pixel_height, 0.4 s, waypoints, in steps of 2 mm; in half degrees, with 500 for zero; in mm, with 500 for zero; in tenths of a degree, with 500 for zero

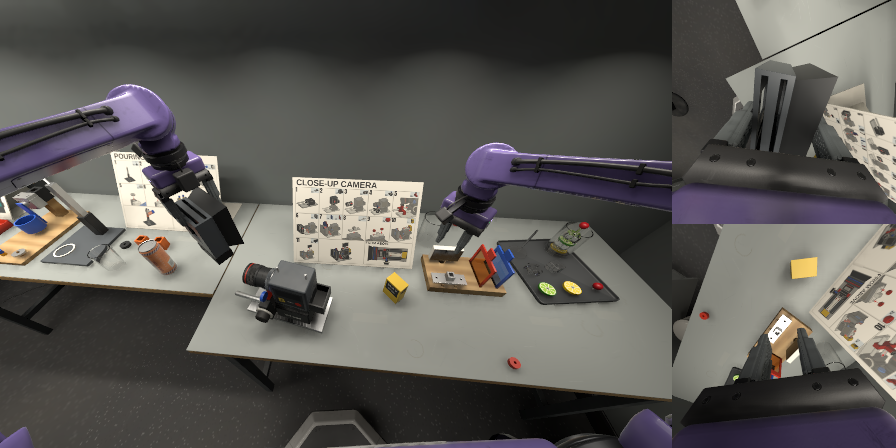R 283 425 359, 1 100 -1, -68 1 74, 37. L -319 347 393, 1 100 1, 62 -1 79, 77. Base. Camera 1535, 0 71 70, 100 0 0

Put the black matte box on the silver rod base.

R449241555 L190220574499428499490 B500500500
